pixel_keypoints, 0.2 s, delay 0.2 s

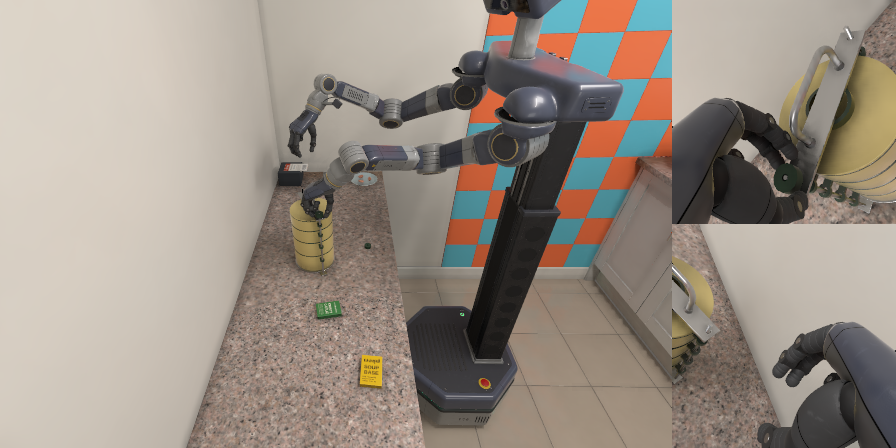R -111 -262 1273, 3 81 59, -79 38 -49, 42, tips 15 19 125, 24 75 125, 6 75 125, -10 40 66, -21 39 60. L -52 -35 1101, 3 81 58, 95 17 -28, 28, tips 15 -25 124, 24 -69 125, 7 -67 125, -10 -40 66, -21 -40 59. Base. Camera 872, -3 -81 -58

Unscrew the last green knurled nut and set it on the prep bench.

R466341500476385502460394498t500500500i500500500m500500500r500500500l500500500 L480431500488484501477480499t499498500i500509500m500507500r500500500l500500500 B500500500
